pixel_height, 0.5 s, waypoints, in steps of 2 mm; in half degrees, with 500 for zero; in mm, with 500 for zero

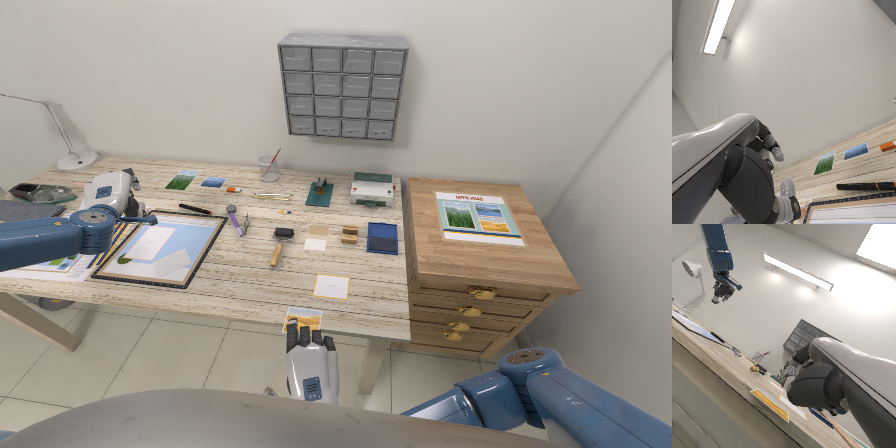R -90 709 285, -15 63 76, -13 -77 62, 0, tips 31 108 145, 29 118 178, 9 62 105, -14 57 94, -30 56 84. L -625 556 681, -22 75 63, 25 66 -71, 18, tips 24 -39 155, 24 -95 156, 9 -62 105, -14 -57 94, -30 -55 85. Camera 1497, 0 70 71, 100 0 0

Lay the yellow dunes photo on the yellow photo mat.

R299343391506500501500t500501499i501497500m500500500l500500500 L139197470500500500500t500501500i499501500m500500500r500500500l500500500
